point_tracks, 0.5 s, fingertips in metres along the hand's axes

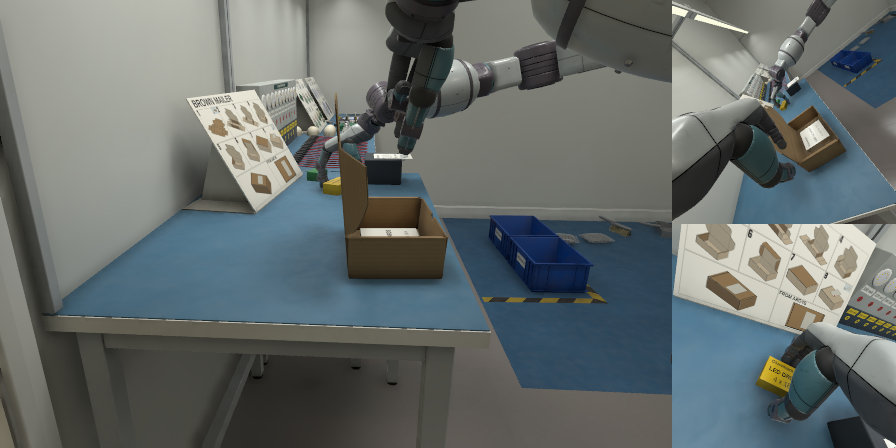R 8 -116 1283, -4 97 25, -87 -16 47, 74, tips 21 11 153, 30 105 155, 6 105 155. L 86 -118 579, -13 85 51, 1 51 -86, 16, tips 22 -33 153, 23 -84 155, 8 -54 93. Base. Camera 332, 0 -95 -32
0: (339.8, 138.0, 1.253)
1: (352.6, 183.5, 1.261)
2: (323.5, 179.6, 1.305)
3 thumb: (0.021, 0.011, 0.153)
4 index: (0.030, 0.105, 0.155)
5 middle: (0.006, 0.105, 0.155)
10: (424.8, 28.2, 0.518)
11: (405.4, 134.6, 0.564)
12: (401.6, 125.0, 0.594)
13 thumb: (0.022, -0.033, 0.153)
14 index: (0.023, -0.084, 0.155)
15 middle: (0.008, -0.054, 0.093)
base: (0.000, 0.000, 0.000)

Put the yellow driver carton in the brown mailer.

0: (339.7, 137.9, 1.253)
1: (350.6, 183.1, 1.264)
2: (325.3, 179.7, 1.302)
3 thumb: (0.021, 0.017, 0.153)
4 index: (0.030, 0.100, 0.155)
5 middle: (0.006, 0.100, 0.155)
10: (424.7, 28.4, 0.518)
11: (405.4, 134.8, 0.564)
12: (401.5, 125.1, 0.595)
15 middle: (0.008, -0.055, 0.093)
